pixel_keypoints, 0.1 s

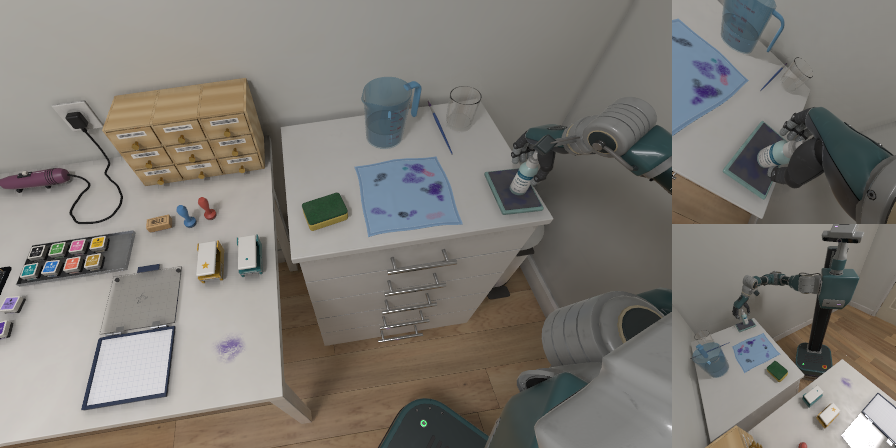R 418 -121 768, 6 56 82, -22 -80 56, 53, tips 15 12 125, 21 80 126, 4 80 126, -12 80 122, -29 82 110. Camera 1473, -6 -57 -82

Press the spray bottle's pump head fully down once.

R720334464703423467684384472t500500500i500502500m500501500r500502500l501502500
